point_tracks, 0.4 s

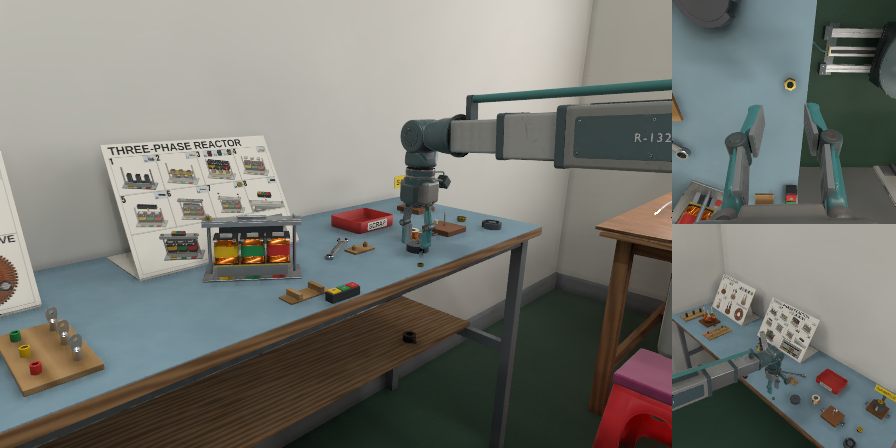R 180 33 1108, -2 96 26, 72 19 -66, 39. Base. Camera 384, 1 -97 -26
0: (418.5, 185.0, 1.076)
1: (404.5, 235.0, 1.127)
2: (426.5, 240.6, 1.088)
base: (0.000, 0.000, 0.000)

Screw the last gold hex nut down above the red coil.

0: (423.5, 195.9, 1.085)
1: (408.4, 245.5, 1.133)
2: (432.2, 250.6, 1.100)
